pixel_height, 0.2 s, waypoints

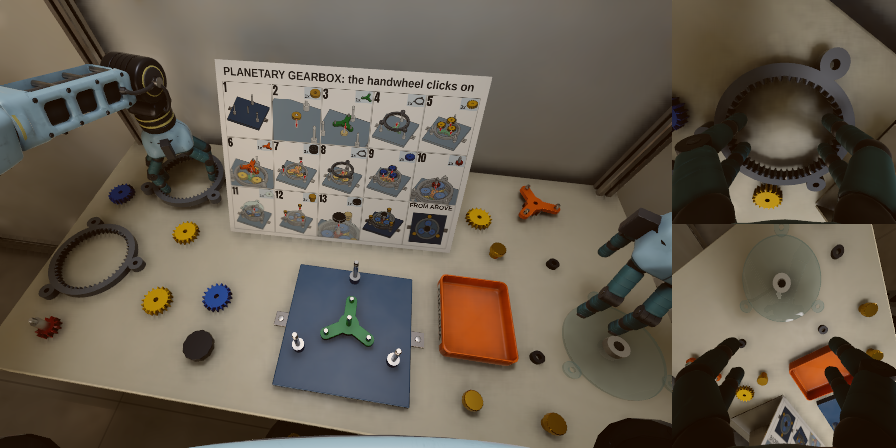R 367 405 177, 0 100 0, -61 0 -79, 92, tips 19 -54 131, 19 55 131, -19 55 131, -19 -54 131. L -312 511 472, 0 100 0, 94 0 35, 77, tips 18 47 131, 19 -46 131, -19 -46 132, -19 47 131. Base. Head -1 56. Camera 540, 0 83 56, 100 0 0

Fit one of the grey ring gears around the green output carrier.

R612285136500500500501t500501500i500500500m500500500r500500500 L161193093500547500535t500516496i500480495m500481496r500517496 B500500500
